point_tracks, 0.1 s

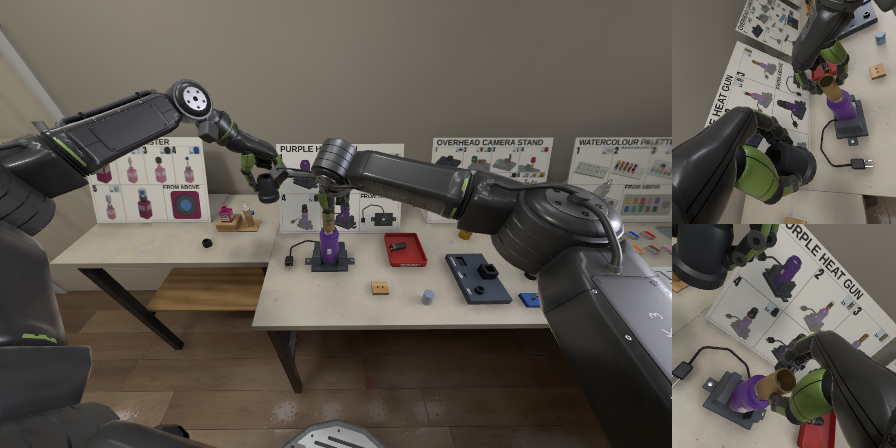R -18 -22 580, 0 75 66, -3 -66 75, 25, tips 15 27 124, 24 67 125, 6 67 124, -10 43 56, -22 42 51. L -176 -101 572, 0 76 65, -89 29 -34, 35, tips 15 -21 124, 24 -70 125, 6 -72 125, -10 -43 55, -22 -42 51. Base. Camera 548, 0 -76 -66
0: (326.6, 172.9, 0.501)
1: (327.9, 220.3, 0.563)
2: (327.9, 209.3, 0.597)
3: (0.015, 0.027, 0.124)
4: (0.024, 0.067, 0.125)
5: (0.006, 0.067, 0.124)
6: (-0.010, 0.043, 0.056)
7: (-0.022, 0.042, 0.051)
10: (255.2, 136.0, 0.494)
11: (255.1, 185.9, 0.563)
12: (276.5, 181.0, 0.582)
13: (0.015, -0.021, 0.124)
14: (0.024, -0.070, 0.125)
15: (0.006, -0.072, 0.125)
16: (-0.010, -0.043, 0.055)
17: (-0.022, -0.042, 0.051)
base: (0.000, 0.000, 0.000)

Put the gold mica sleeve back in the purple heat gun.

0: (326.2, 174.2, 0.502)
1: (327.6, 219.4, 0.569)
2: (327.5, 212.1, 0.592)
3: (0.016, 0.039, 0.121)
4: (0.023, 0.060, 0.123)
5: (0.006, 0.061, 0.123)
7: (-0.021, 0.041, 0.052)
10: (255.2, 135.9, 0.494)
11: (258.2, 185.2, 0.565)
12: (273.6, 181.6, 0.579)
13: (0.017, -0.053, 0.114)
14: (0.021, -0.056, 0.122)
15: (0.006, -0.055, 0.118)
16: (-0.010, -0.043, 0.056)
17: (-0.022, -0.042, 0.050)
